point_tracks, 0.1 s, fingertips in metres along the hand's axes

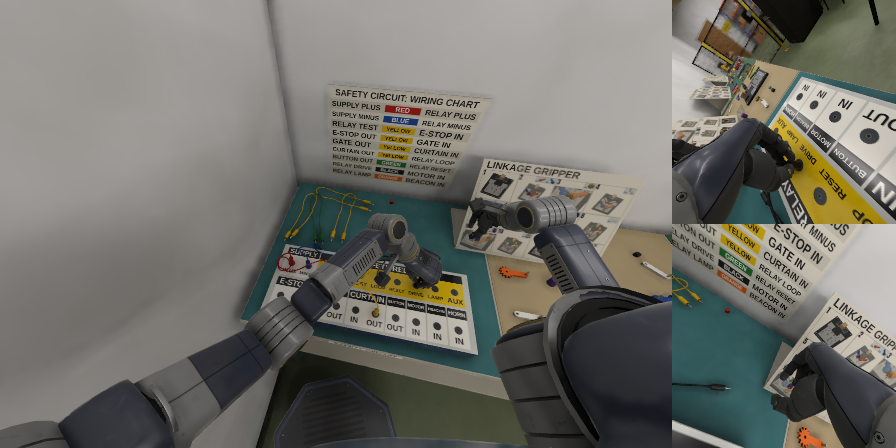R 387 17 690, -8 60 79, 24 -76 60, 12, tips 15 28 124, 15 66 126, 6 44 74, -10 40 66, -21 39 60. L 231 159 680, 11 48 87, -90 -33 29, 0, tips 15 -37 124, 24 -53 126, 5 -52 124, -10 -42 59, -21 -40 53. Base. Head -11 52. Camera 708, 0 -62 -78
0: (497.1, 200.3, 0.595)
1: (471.9, 233.4, 0.681)
2: (470.9, 224.5, 0.700)
3 thumb: (0.015, 0.028, 0.124)
4 index: (0.015, 0.066, 0.126)
5 middle: (0.006, 0.044, 0.074)
6 ring: (-0.010, 0.040, 0.066)
7 little: (-0.021, 0.039, 0.060)
10: (427.2, 265.8, 0.576)
11: (414.2, 278.4, 0.683)
12: (421.3, 281.2, 0.677)
13 thumb: (0.015, -0.037, 0.124)
14 index: (0.024, -0.053, 0.126)
15 middle: (0.005, -0.052, 0.124)
16 ring: (-0.010, -0.042, 0.059)
17 little: (-0.021, -0.040, 0.053)
base: (0.000, 0.000, 0.000)
head: (-0.192, 0.899)

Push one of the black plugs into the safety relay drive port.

0: (497.0, 200.1, 0.596)
1: (471.9, 233.1, 0.682)
2: (470.8, 224.5, 0.701)
3 thumb: (0.015, 0.027, 0.124)
5 middle: (0.006, 0.043, 0.074)
6 ring: (-0.010, 0.040, 0.065)
7 little: (-0.021, 0.039, 0.059)
10: (424.6, 269.4, 0.587)
11: (411.4, 281.8, 0.694)
12: (418.4, 284.7, 0.688)
13 thumb: (0.016, -0.044, 0.122)
14 index: (0.023, -0.049, 0.124)
15 middle: (0.005, -0.049, 0.124)
head: (-0.190, 0.898)
